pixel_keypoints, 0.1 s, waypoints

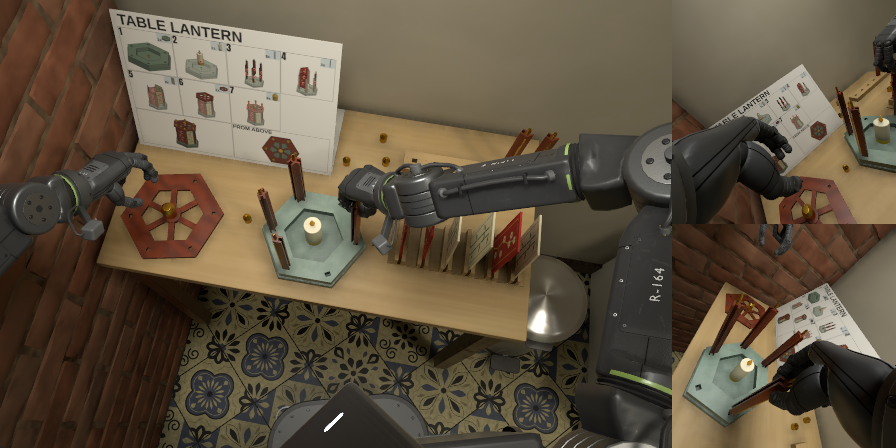R 36 -27 922, 0 34 94, -77 -60 22, 10, tips 13 28 105, 20 49 105, 5 53 105, -8 34 53, -18 33 48. L -307 -56 876, 27 28 92, -36 92 -17, 30, tips 12 -18 105, 20 -60 105, 6 -61 105, -8 -34 55, -18 -33 50. Base. Camera 1063, 0 -34 -94

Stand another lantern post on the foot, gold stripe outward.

R523433505525483506515472504t500503500i500498499m500499500r500500500l500500500 L257403500302465500314427500t500500500i500501500r500500500l500500500
